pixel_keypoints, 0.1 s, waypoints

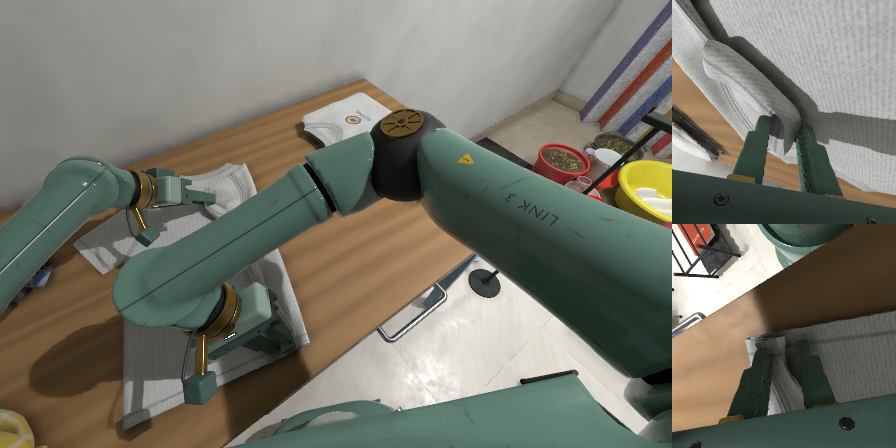R -95 186 433, 42 58 70, -86 51 10, 24. L -290 -56 599, 40 2 92, -91 5 40, 24. Base. Head -10 55. Camera 1280, 0 -57 -82

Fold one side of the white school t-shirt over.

R385635494450664496428683496 L311451498360462498374460498 B500500500
